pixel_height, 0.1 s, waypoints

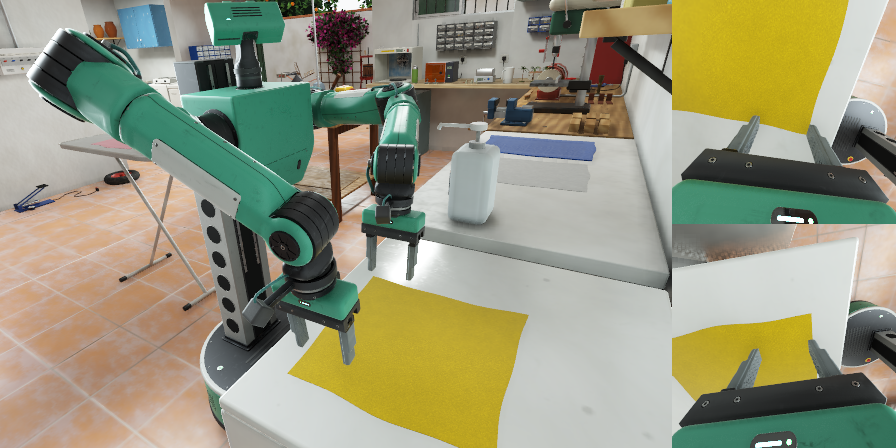R -39 405 446, 6 99 12, -87 -1 50, 70. L 86 409 658, -5 100 -7, -87 -1 50, 70. Camera 456, -2 42 91, 100 6 0

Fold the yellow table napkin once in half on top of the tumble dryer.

R325349043500499500500 L389272038500501500500
